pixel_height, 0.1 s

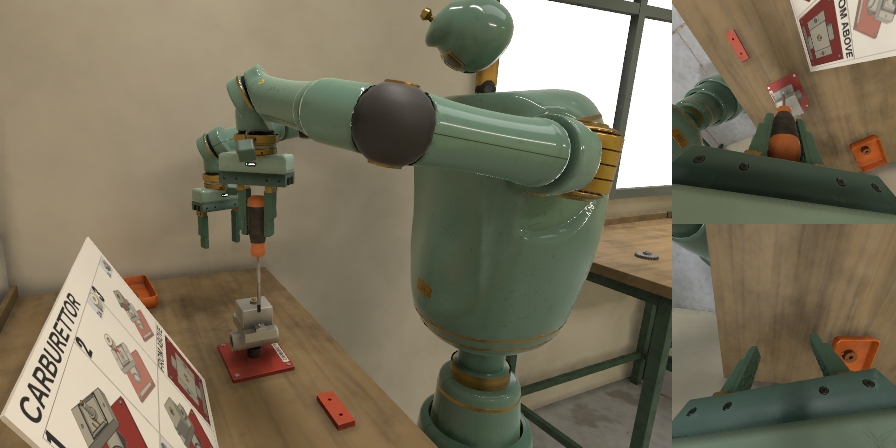R -256 287 1008, 0 100 0, -70 0 -71, 70. L -124 185 729, 0 100 0, -97 0 23, 29. Base. Camera 444, 1 23 97, 100 -3 0

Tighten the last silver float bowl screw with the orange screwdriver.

R220239158 L257213281500451500471 B500500500
